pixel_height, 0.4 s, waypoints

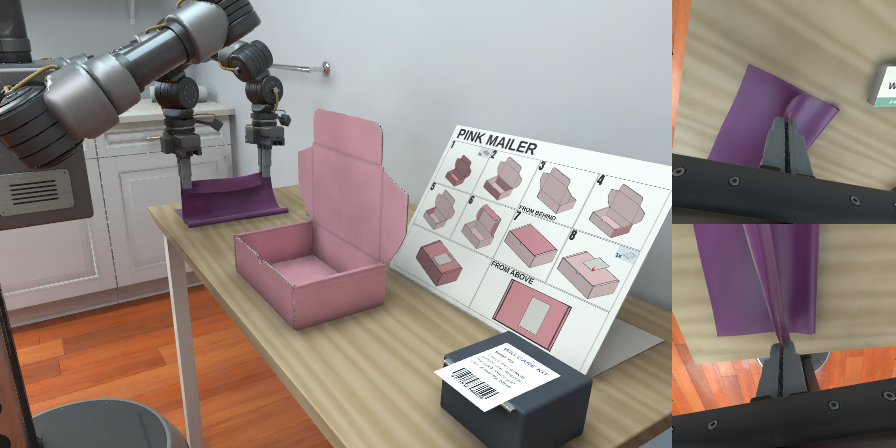R -354 327 1203, 0 100 0, 61 0 -79, 2. L -185 335 1338, -2 99 -10, 68 -6 -73, 2. Base. Camera 425, 0 34 94, 100 0 0

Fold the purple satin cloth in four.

R185182097500500500498 L264171090500500500498 B500500500
